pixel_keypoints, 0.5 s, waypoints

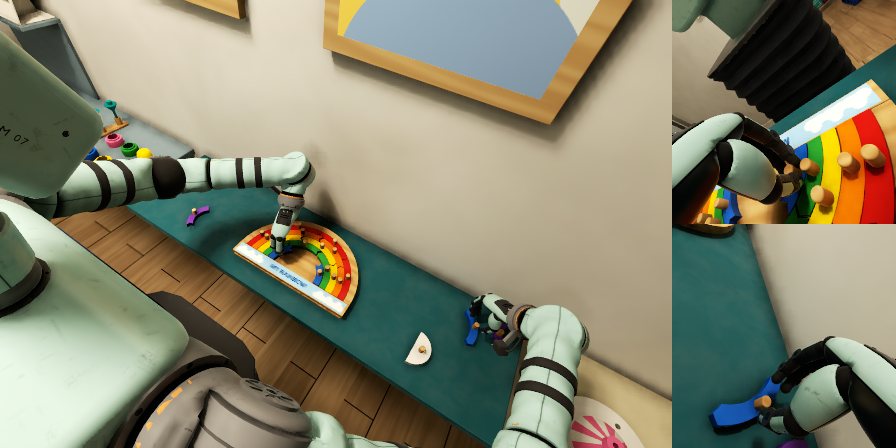R 325 219 719, -8 65 76, -14 -76 63, 26, tips 12 20 105, 20 58 106, 5 59 106. L -143 59 822, -10 69 72, 19 -70 69, 4, tips 12 -31 104, 20 -47 105, 5 -48 105. Base. Camera 707, 8 -65 -76

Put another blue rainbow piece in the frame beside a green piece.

R664612518642657524637640508t500509500i500490500m500490500 L443484499445526502441539496t500503500i500499500m500498500 B500500500
